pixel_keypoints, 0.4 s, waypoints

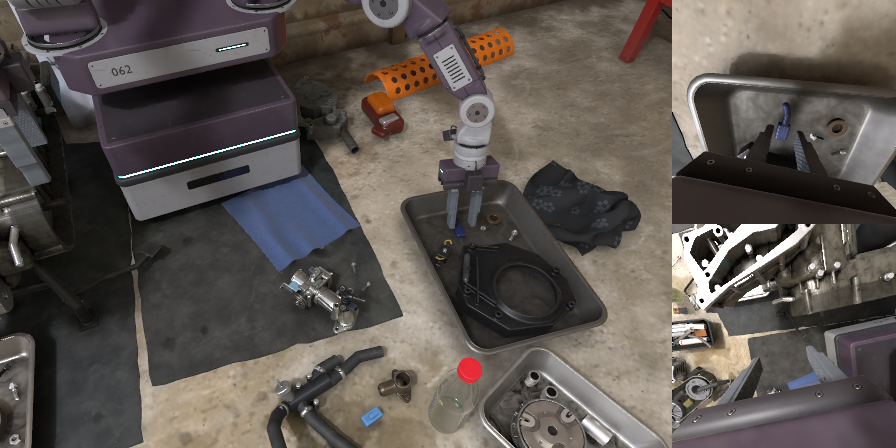R -410 -94 639, 0 65 76, -42 -69 59, 75. L 278 -8 1032, 4 82 57, 99 -10 7, 36. Camera 813, 0 -65 -76

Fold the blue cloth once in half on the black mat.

R231322634271449620260394610 L619384464636452472591457479
